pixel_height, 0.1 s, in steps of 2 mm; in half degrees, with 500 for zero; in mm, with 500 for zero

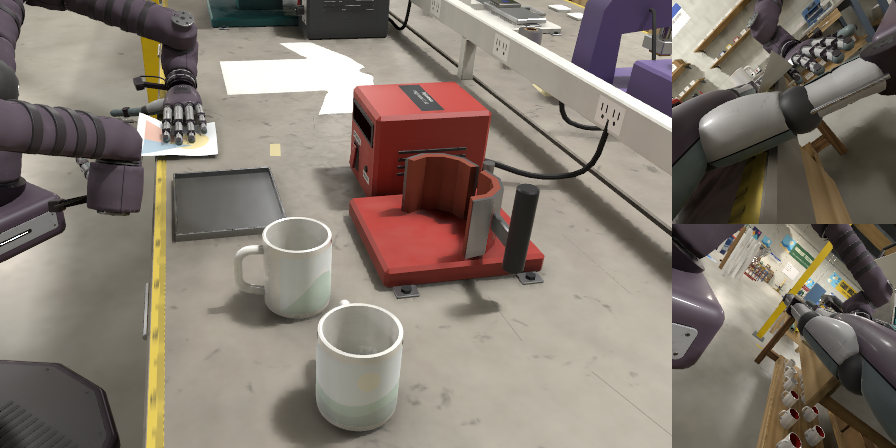R -385 581 1042, -15 87 48, -26 -50 83, 32, tips 61 118 82, 27 160 110, 4 170 117, -18 161 111, -42 136 96. L -301 552 1210, 11 89 -45, -15 46 88, 114, tips 139 3 33, 27 -161 109, 5 -171 116, -18 -160 113, -41 -136 96. Camera 1366, 1 50 87, 100 -3 0

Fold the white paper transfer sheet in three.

R114207392t500500500i500500500m500500500r500500500l500500500 L180156406502500497500t500500501i500501501m500500500r500499498l500499499
